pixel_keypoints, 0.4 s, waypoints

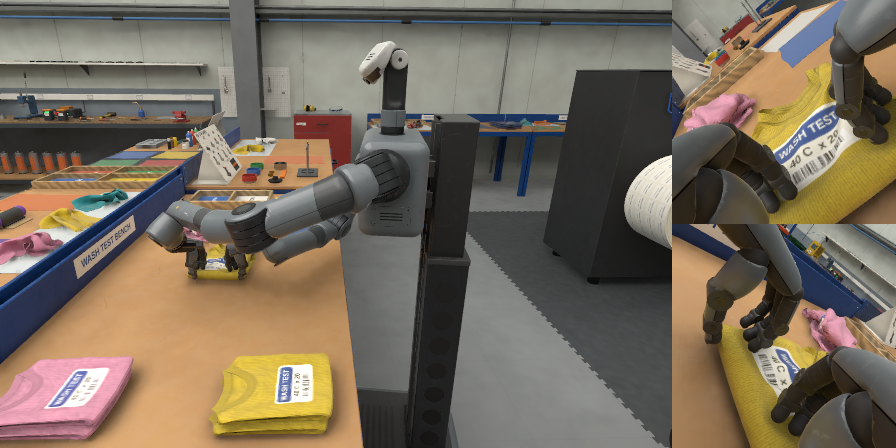R -303 143 1261, -14 86 49, -65 -46 61, 33, tips 17 22 124, 26 72 125, 6 72 125, -15 72 121. L -426 140 1267, 1 88 47, -7 47 -88, 32, tips 17 -22 124, 26 -70 125, 6 -71 125, -15 -71 121. Base. Camera 606, 1 -94 -35

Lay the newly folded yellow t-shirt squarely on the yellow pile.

R402525504405581504396568504t500501500i500500500m500500500r500500500 L355522504359578507364566500t500500500i500500500m500500500r500499500 B500500500
